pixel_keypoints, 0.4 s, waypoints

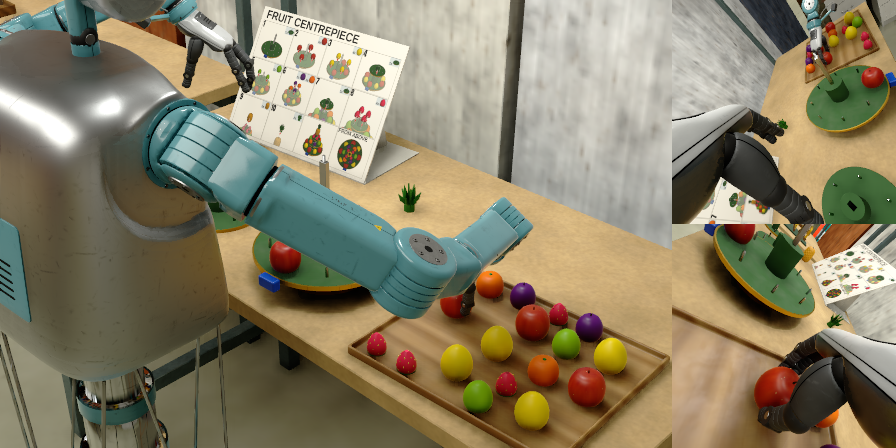R 203 127 1743, 2 86 51, -40 -46 79, 47, tips 16 16 124, 21 78 125, 3 78 125. L -226 -265 1947, 2 86 51, -98 -8 18, 96, tips 15 12 123, 21 -106 124, 4 -106 125. Base. Camera 1897, -2 -86 -51

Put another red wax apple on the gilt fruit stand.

R620470485625575489609552483t502526494i499482497m500490498 L375199500 B500500500
